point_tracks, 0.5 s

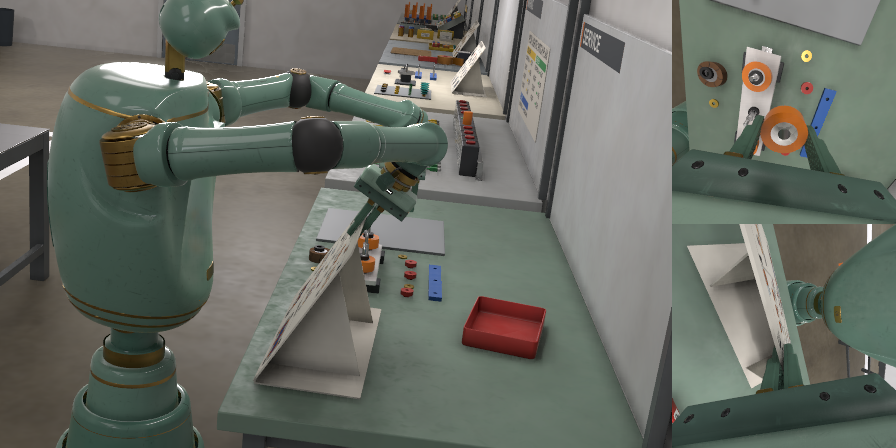R 38 13 1755, -58 76 31, -81 -59 -6, 3. L 149 -46 2228, -9 95 30, 99 11 -5, 55. Base. Camera 769, 9 -95 -30
0: (392.6, 181.0, 1.718)
1: (359.7, 233.4, 1.756)
2: (350.1, 226.3, 1.755)
10: (402.8, 155.4, 2.192)
11: (412.7, 205.7, 2.226)
12: (381.6, 202.2, 2.230)
base: (0.000, 0.000, 0.000)

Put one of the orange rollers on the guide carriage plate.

0: (398.2, 186.3, 1.685)
1: (363.8, 239.2, 1.722)
2: (355.1, 232.9, 1.720)
10: (402.7, 155.1, 2.192)
11: (409.9, 205.1, 2.226)
12: (384.1, 202.2, 2.230)
base: (0.000, 0.000, 0.001)
